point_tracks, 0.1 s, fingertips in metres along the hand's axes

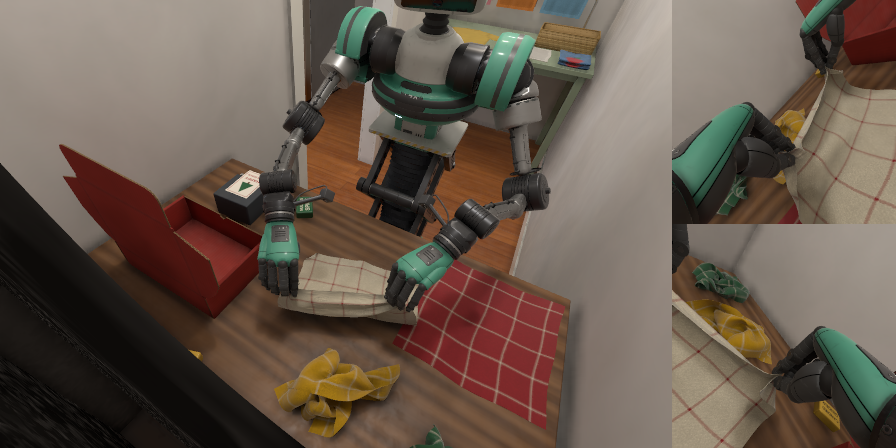R -92 133 682, 1 92 39, 12 39 -91, 0, tips 14 41 124, 22 52 126, 4 49 124, -13 47 122, -28 49 109. L 115 146 677, -34 80 50, 76 -8 65, 0, tips 14 -39 125, 22 -51 126, 4 -50 127, -12 -47 122, -28 -49 109. Base. Camera 694, 4 -71 -70
0: (286.0, 234.7, 0.635)
1: (289.9, 285.3, 0.691)
2: (289.8, 290.9, 0.673)
3 thumb: (0.014, 0.041, 0.124)
4 index: (0.022, 0.052, 0.126)
5 middle: (0.004, 0.049, 0.124)
6 ring: (-0.013, 0.047, 0.122)
7 little: (-0.028, 0.049, 0.109)
10: (419.3, 249.9, 0.617)
11: (395.0, 293.8, 0.684)
12: (388.7, 296.0, 0.671)
13 thumb: (0.014, -0.039, 0.125)
14 index: (0.022, -0.051, 0.126)
15 middle: (0.004, -0.050, 0.127)
16 ring: (-0.012, -0.047, 0.122)
17 little: (-0.028, -0.049, 0.109)
base: (0.000, 0.000, 0.000)

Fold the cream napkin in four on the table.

0: (286.3, 244.9, 0.635)
1: (289.0, 294.9, 0.691)
2: (288.5, 300.7, 0.672)
3 thumb: (0.016, 0.051, 0.121)
4 index: (0.021, 0.044, 0.123)
6 ring: (-0.013, 0.048, 0.122)
10: (418.8, 260.4, 0.618)
11: (394.6, 303.6, 0.684)
12: (388.2, 306.0, 0.670)
13 thumb: (0.016, -0.053, 0.121)
14 index: (0.020, -0.042, 0.123)
15 middle: (0.004, -0.046, 0.124)
